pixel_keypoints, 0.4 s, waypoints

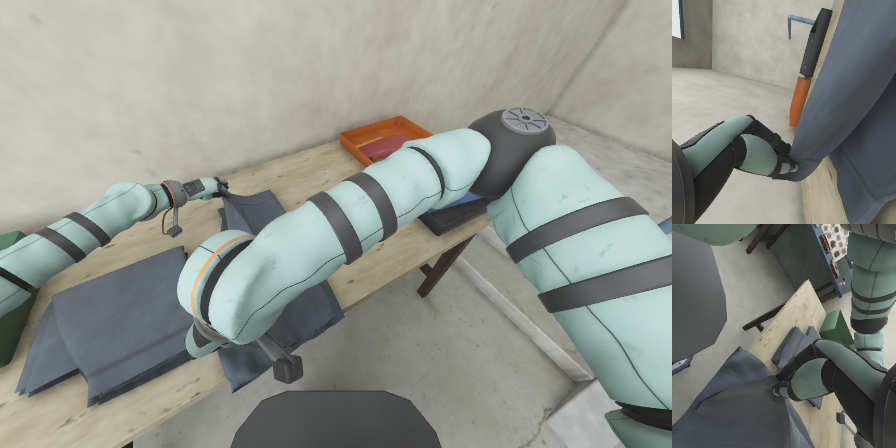R -147 165 336, 8 39 92, -92 38 -8, 0, tips 9 34 105, 16 43 105, 1 42 107. L -314 -89 632, 10 0 99, -82 57 8, 0, tips 13 -32 106, 19 -43 106, 3 -40 107. Base. Head 0 40. Camera 1320, 0 -64 -77

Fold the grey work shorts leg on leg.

R345704604404681571390690569t506525489i499485493m503489494 L357449518385461515390455515t501484495i498509496m501507496 B500501500
